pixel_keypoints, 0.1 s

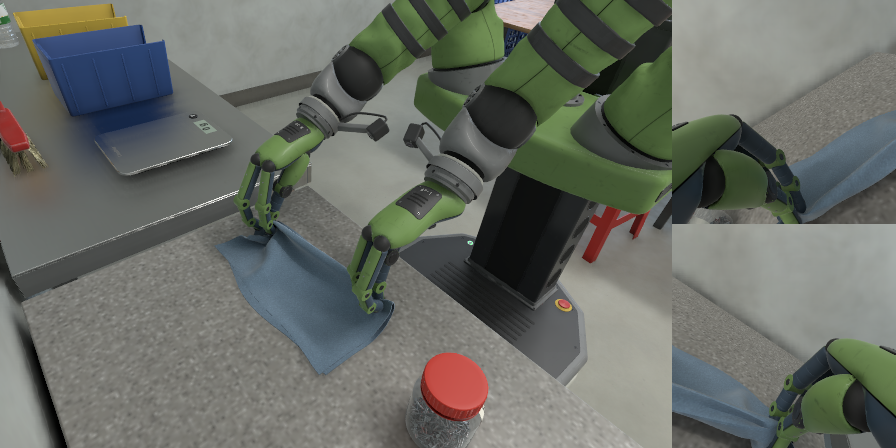R -98 0 620, -29 86 41, -67 12 -73, 0, tips 11 33 146, 23 41 143, 4 47 145. L 46 88 520, -22 85 49, 70 -22 68, 0, tips 14 -32 146, 25 -42 143, 6 -43 144. Camera 1238, 4 -77 -64

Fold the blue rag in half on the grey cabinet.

R455384511440498510430500510t506532495i494483490m501485492 L569480515545602514535609514t503465494i493516490m499512494
